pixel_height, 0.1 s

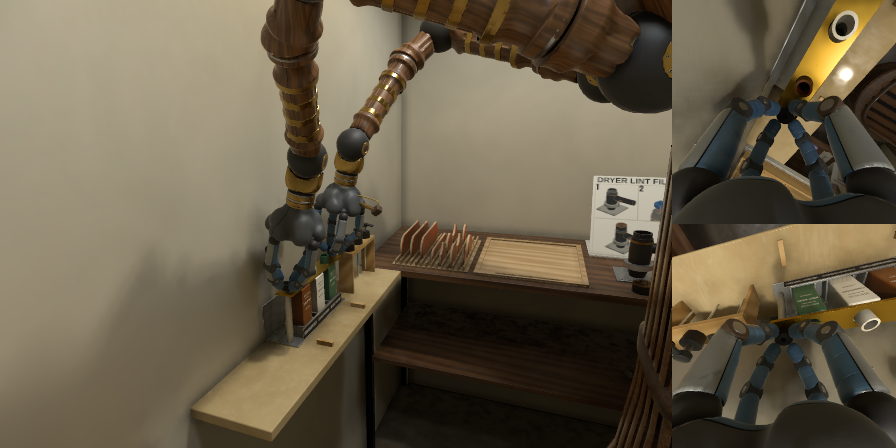R -25 392 1197, -22 97 10, -96 -20 -18, 25, tips 0 -24 179, 23 0 180, 0 20 179, -20 0 179. L -125 391 967, -22 97 10, 64 7 77, 24, tips 0 23 180, 21 0 179, 0 -21 180, -23 0 180. Base. Camera 552, -1 27 96, 100 4 0

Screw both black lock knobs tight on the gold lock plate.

R331245160500500500478t500510494i487500492m500489493r512500493 L285278161500500500482t500489494i488500493m500512492r514500491 B500500500
